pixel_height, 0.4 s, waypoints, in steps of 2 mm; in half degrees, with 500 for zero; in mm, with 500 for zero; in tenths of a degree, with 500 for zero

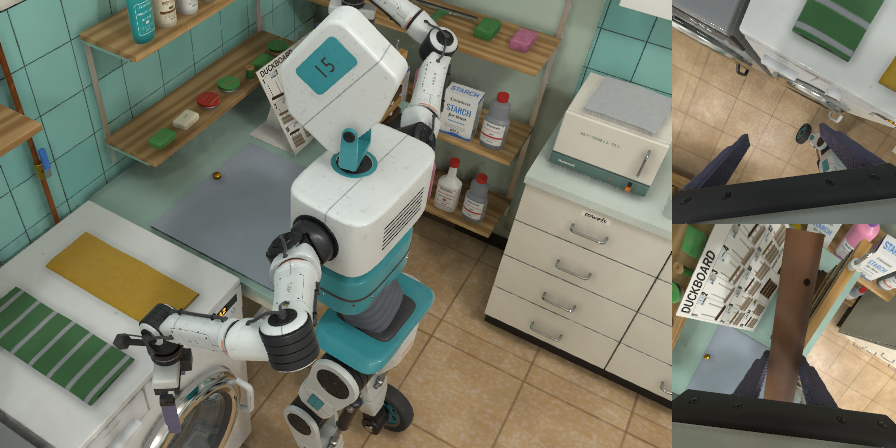R 88 1074 1770, 0 100 0, 99 0 -15, 50. L -278 1307 771, 0 100 -1, -9 1 100, 128. Base. Camera 2254, 3 71 71, 100 -5 0

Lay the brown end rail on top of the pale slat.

R375044586501544500490 L176397473 B500500500
